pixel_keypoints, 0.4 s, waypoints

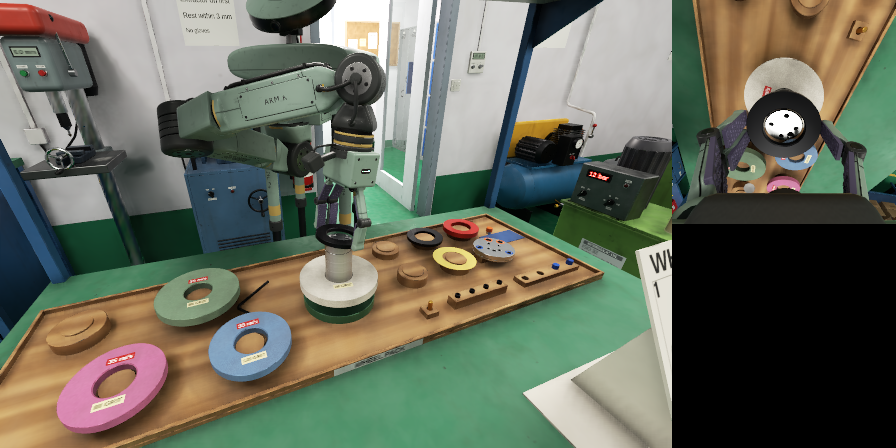R 8 14 544, -12 92 38, 55 38 -75, 89. Base. Camera 418, -1 -89 -45

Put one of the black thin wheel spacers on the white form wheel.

R511415500487498494518531507 B500500500
